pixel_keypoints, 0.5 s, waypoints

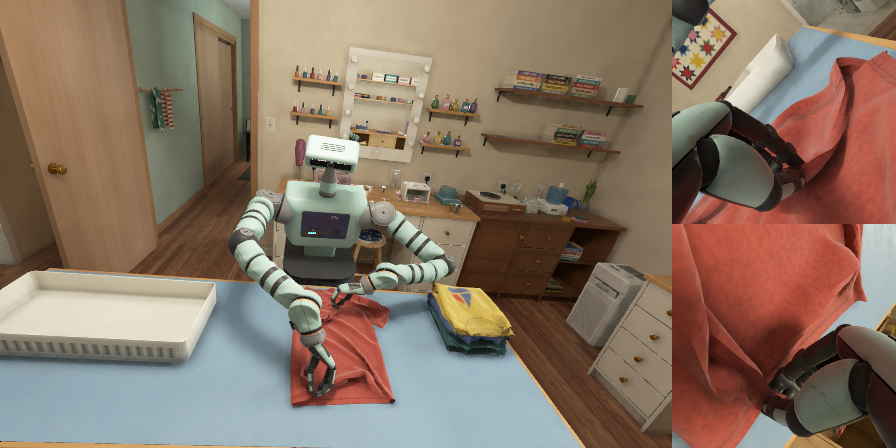R -55 413 751, -35 90 -25, 90 40 20, 0, tips 13 35 103, 17 47 104, 4 47 104. L 4 281 1049, -44 83 34, 88 34 32, 0, tips 14 -37 103, 19 -47 105, 3 -44 104. Base. Camera 1514, 11 -91 -41

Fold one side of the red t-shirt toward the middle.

R495674501t502514494i500490496m500497499 L518579501t501487494i498512495m501503499 B500500500
